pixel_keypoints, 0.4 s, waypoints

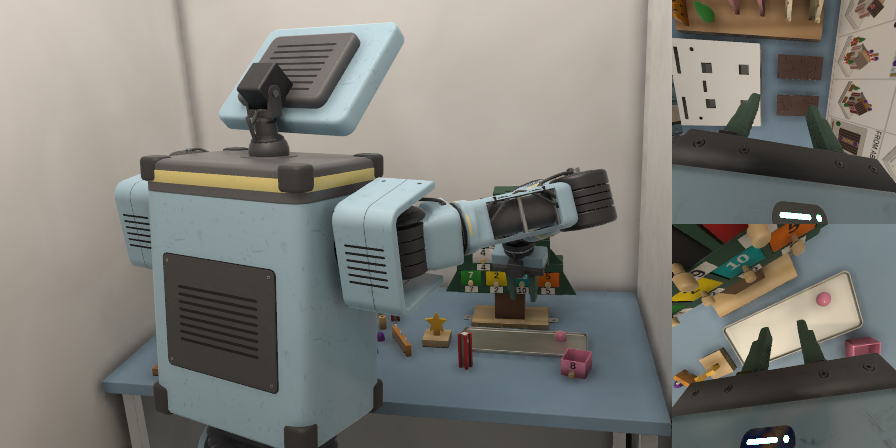R 422 158 1631, 21 84 50, 87 7 -49, 34. L -95 93 1731, -20 89 40, 44 -28 85, 62. Base. Camera 765, -8 -96 -28

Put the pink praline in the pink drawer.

R722568516710638502734645498 L469490500 B500500500
